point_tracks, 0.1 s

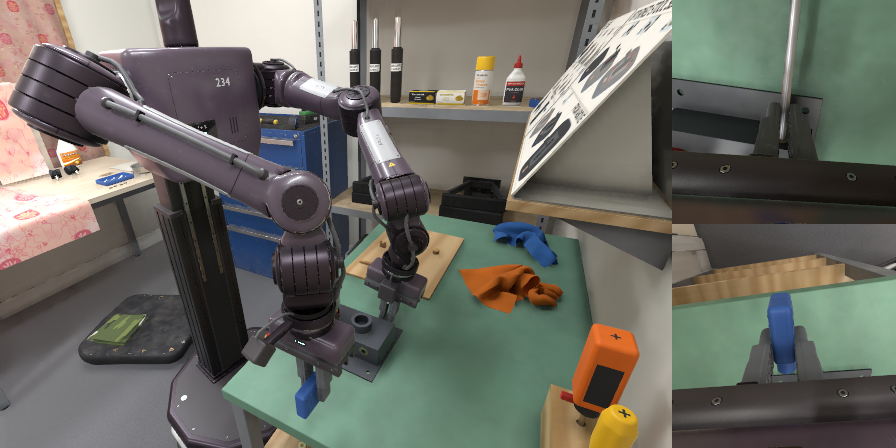R -29 237 501, 3 90 44, -85 -20 48, 17. L 108 196 729, -10 85 51, 84 34 -41, 7. Camera 534, -4 -90 -44
0: (309.3, 321.6, 0.449)
1: (325.6, 390.9, 0.492)
2: (304.4, 380.0, 0.510)
10: (396.7, 271.2, 0.667)
11: (391.8, 318.3, 0.723)
12: (380.3, 312.6, 0.734)

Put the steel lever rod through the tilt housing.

0: (309.5, 321.1, 0.449)
1: (320.6, 387.9, 0.497)
2: (309.3, 382.1, 0.506)
10: (389.1, 270.5, 0.668)
11: (389.0, 319.2, 0.718)
12: (380.3, 315.7, 0.727)
